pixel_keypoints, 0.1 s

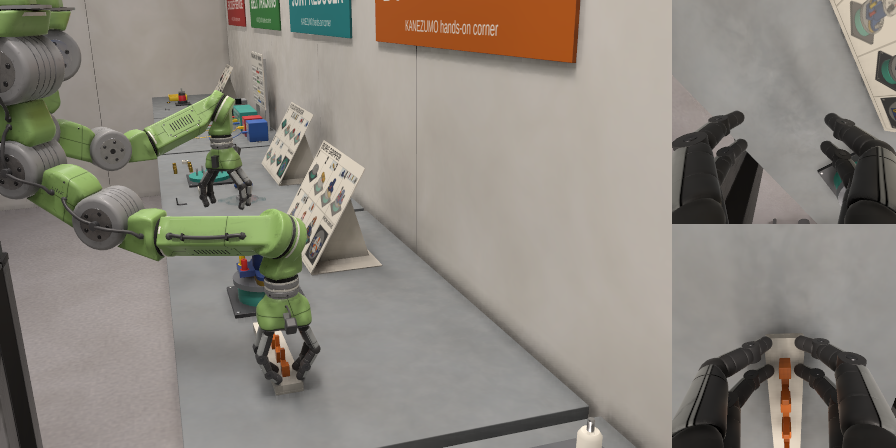R -87 260 1218, 4 95 30, -97 11 -24, 24, tips 18 -20 146, 18 20 146, -18 20 147, -18 -20 147. L -296 -61 1855, 4 95 30, 93 7 -35, 90, tips 18 53 147, 18 -53 147, -18 -52 147, -18 53 147. Base. Camera 645, -3 -95 -30

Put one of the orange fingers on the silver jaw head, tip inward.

R447624501465712501437719500t500500500i500499500m500500500r500501501 L387400500410467499372463501i500500500m500500500r500501500
